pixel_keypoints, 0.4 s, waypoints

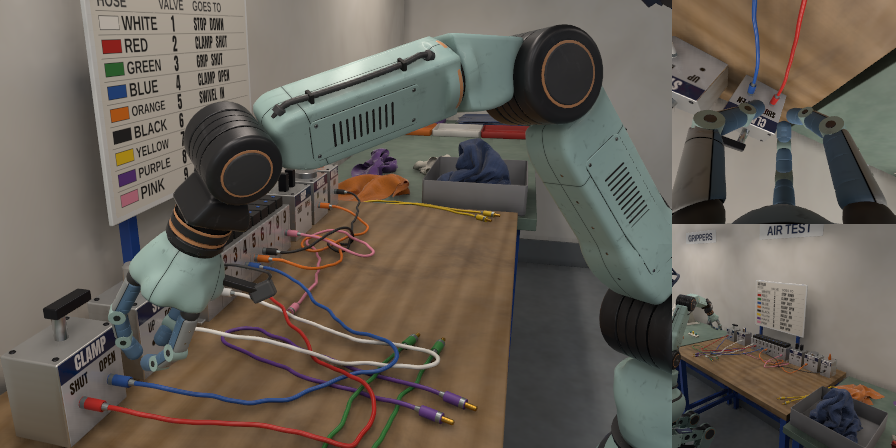R -206 136 660, -44 80 40, -30 29 -91, 21, tips 0 -34 147, 10 6 147, -8 5 147. Base. Camera 461, -1 -95 -30

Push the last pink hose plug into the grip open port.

R349556503321672499302696505t500500500i499500500m500500501 B499462500
